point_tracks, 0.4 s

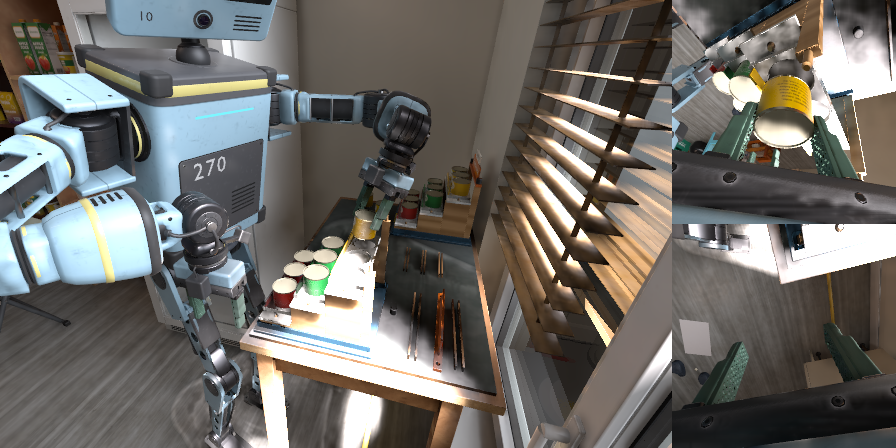R -221 173 619, -1 88 47, 96 14 -24, 77. L 68 -13 724, -38 88 29, 55 47 -69, 53. Base. Camera 551, 2 -89 -46
0: (207.5, 261.9, 0.562)
1: (196.2, 309.2, 0.630)
2: (241.0, 319.9, 0.607)
10: (388.9, 166.7, 0.688)
11: (376.4, 224.9, 0.699)
12: (356.0, 209.8, 0.749)
base: (0.000, 0.000, 0.000)

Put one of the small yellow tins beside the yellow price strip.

0: (207.5, 261.7, 0.563)
1: (196.2, 309.0, 0.630)
2: (241.0, 319.6, 0.607)
10: (388.1, 169.3, 0.694)
11: (375.1, 226.2, 0.707)
12: (357.5, 213.5, 0.751)
